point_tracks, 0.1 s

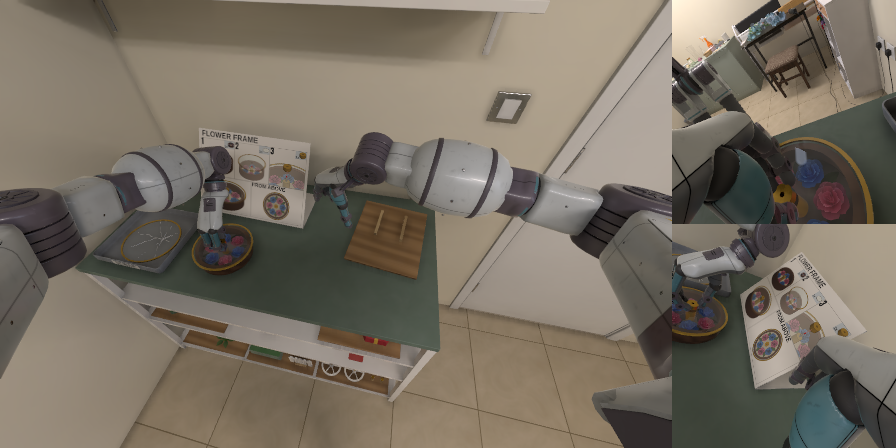R -13 -44 775, 0 67 74, -65 -56 51, 85, tips 21 -14 152, 22 128 153, 8 54 93. L -372 53 854, -1 67 74, -10 -74 67, 16, tips 21 -39 152, 33 -76 153, 8 -76 153. Base. Head -9 48. Camera 732, 0 -67 -74
0: (330.0, 175.0, 0.686)
1: (342.5, 217.9, 0.748)
2: (319.6, 198.7, 0.802)
3: (0.021, -0.014, 0.152)
4: (0.022, 0.128, 0.153)
5: (0.008, 0.054, 0.093)
10: (206.3, 213.5, 0.765)
11: (220.5, 235.1, 0.866)
12: (218.3, 243.9, 0.842)
13: (0.021, -0.039, 0.152)
14: (0.033, -0.076, 0.153)
15: (0.008, -0.076, 0.153)
base: (0.000, 0.000, 0.000)
head: (-0.158, 0.830)

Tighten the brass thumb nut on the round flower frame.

0: (330.1, 175.1, 0.686)
1: (342.6, 218.1, 0.748)
2: (319.6, 198.8, 0.802)
3: (0.022, -0.014, 0.152)
4: (0.022, 0.130, 0.153)
5: (0.008, 0.054, 0.094)
10: (206.2, 213.4, 0.764)
11: (220.4, 235.1, 0.865)
12: (218.2, 243.8, 0.841)
13: (0.021, -0.038, 0.152)
14: (0.033, -0.077, 0.154)
15: (0.008, -0.077, 0.153)
